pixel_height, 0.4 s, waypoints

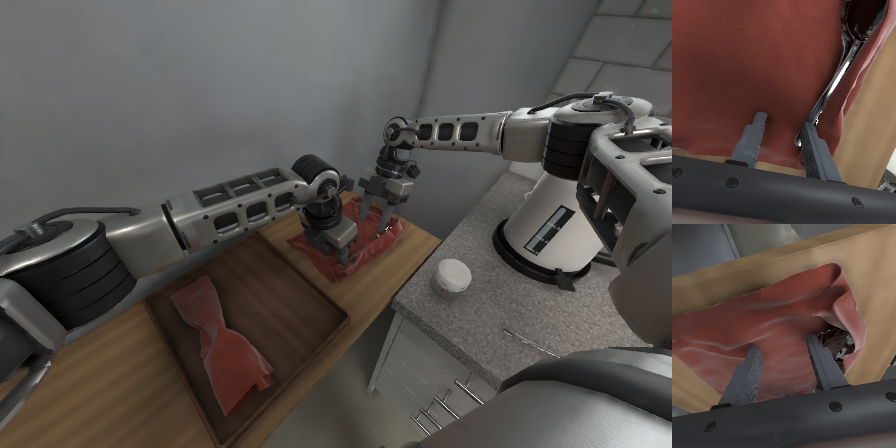R 88 425 435, -24 92 -31, 71 -5 -70, 48. L -2 427 335, 15 99 8, 71 -5 -70, 38. Base. Head -22 45. Camera 443, 0 71 71, 100 0 0

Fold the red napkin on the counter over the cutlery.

R371220017499500499500 L334253016500500500501 E500500
